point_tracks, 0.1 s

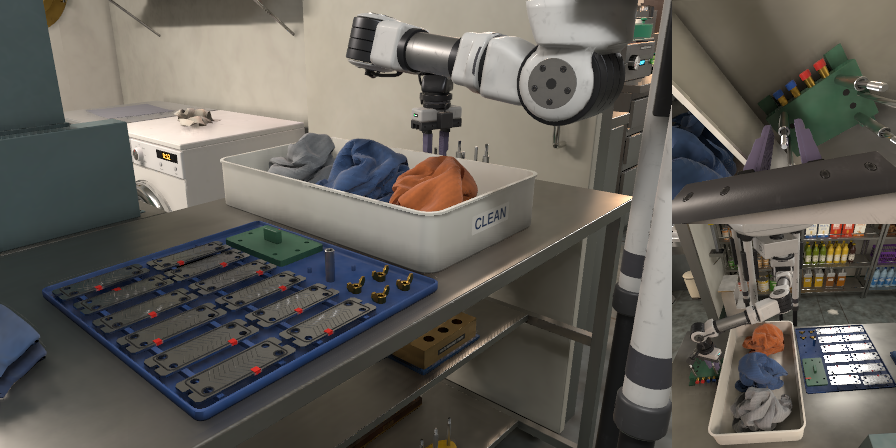R 238 -158 1383, 3 94 33, 91 -16 38, 30. Base. Camera 403, -3 -94 -33
0: (435.8, 106.4, 1.344)
1: (425.4, 158.2, 1.374)
2: (443.1, 155.8, 1.393)
base: (0.000, 0.000, 0.000)

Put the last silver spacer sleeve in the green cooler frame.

0: (435.5, 84.8, 1.321)
1: (424.9, 138.0, 1.351)
2: (442.8, 135.8, 1.370)
